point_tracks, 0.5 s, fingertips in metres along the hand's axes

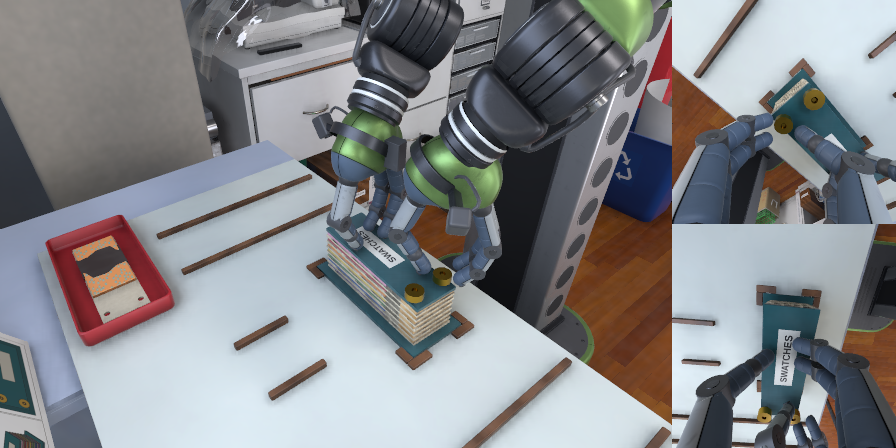R 37 8 568, 3 80 60, 69 -45 57, 20, tips 0 -19 146, 12 18 147, -12 18 146. L 117 44 515, 5 80 60, -98 -9 20, 23, tips 0 20 145, 12 -20 147, -12 -19 146. Base. Camera 446, -3 -80 -60
0: (366.9, 139.4, 0.496)
1: (354.9, 237.0, 0.556)
2: (376.4, 221.9, 0.579)
3 thumb: (0.000, -0.019, 0.146)
4 index: (0.012, 0.018, 0.147)
5 middle: (-0.012, 0.018, 0.146)
10: (451.9, 168.9, 0.443)
11: (421.5, 261.2, 0.520)
12: (461.5, 265.3, 0.511)
13 thumb: (0.000, 0.020, 0.145)
14 index: (0.012, -0.020, 0.147)
15 middle: (-0.012, -0.019, 0.146)
base: (0.000, 0.000, 0.000)

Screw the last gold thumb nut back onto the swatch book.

0: (366.8, 139.4, 0.496)
1: (354.7, 237.0, 0.556)
2: (376.4, 221.8, 0.579)
3 thumb: (0.000, -0.020, 0.146)
10: (452.3, 172.6, 0.445)
11: (422.1, 269.2, 0.515)
12: (459.5, 262.7, 0.520)
14 index: (0.012, -0.020, 0.146)
15 middle: (-0.012, -0.020, 0.146)
